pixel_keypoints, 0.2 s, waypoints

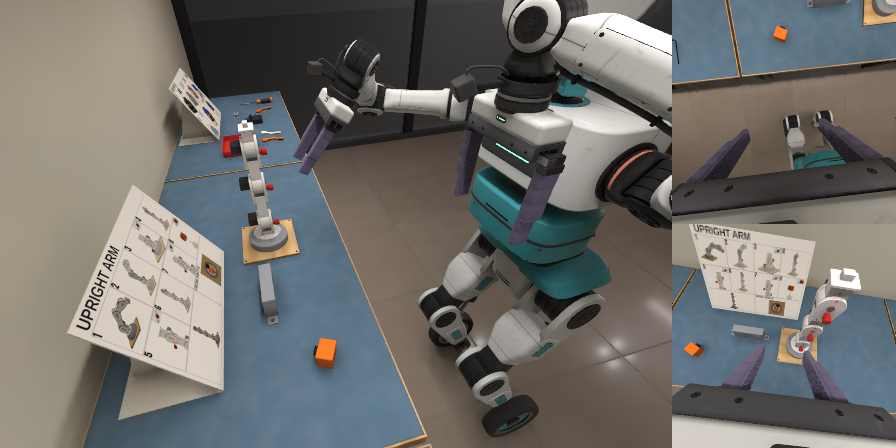R -82 -152 788, -53 75 40, -25 -59 77, 70. L 244 -23 524, 3 79 62, -29 -58 76, 128. Base. Camera 654, -3 -79 -62

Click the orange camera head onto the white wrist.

R491340500 L671372500 B501500502
